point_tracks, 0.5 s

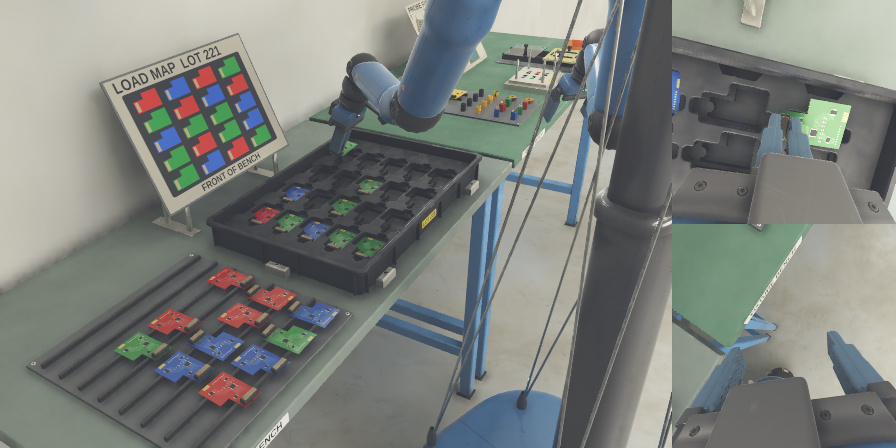R 599 -288 1632, -4 56 83, 98 -14 15, 94. L 4 -198 1593, -27 71 65, 51 -47 72, 10. Base. Camera 729, -4 -86 -51
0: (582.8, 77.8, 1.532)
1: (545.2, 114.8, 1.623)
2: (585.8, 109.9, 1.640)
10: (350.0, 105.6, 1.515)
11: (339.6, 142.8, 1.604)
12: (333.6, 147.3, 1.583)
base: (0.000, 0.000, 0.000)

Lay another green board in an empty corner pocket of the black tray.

0: (582.8, 77.7, 1.532)
1: (545.2, 114.7, 1.623)
2: (585.8, 109.8, 1.640)
10: (352.0, 108.0, 1.530)
11: (341.3, 145.0, 1.617)
12: (337.1, 148.0, 1.604)
